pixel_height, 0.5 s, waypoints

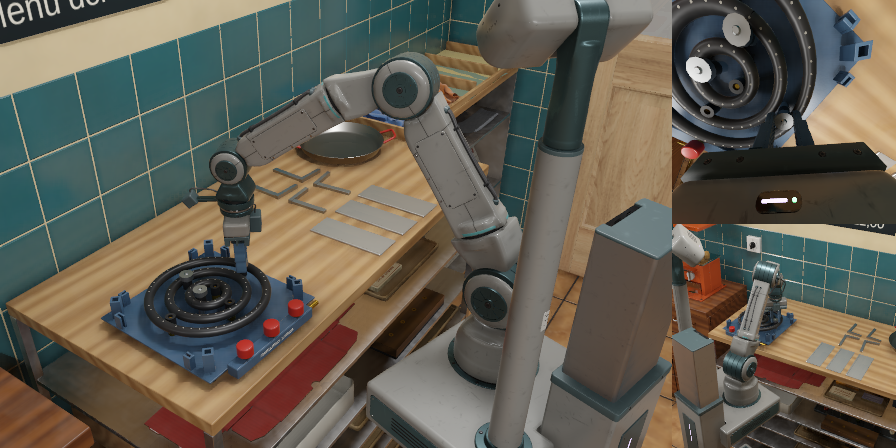R -188 773 1108, 0 100 0, -7 0 100, 24. Base. Camera 845, 0 53 85, 100 0 0

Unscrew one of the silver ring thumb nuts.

R241260074500364500496 B500500500
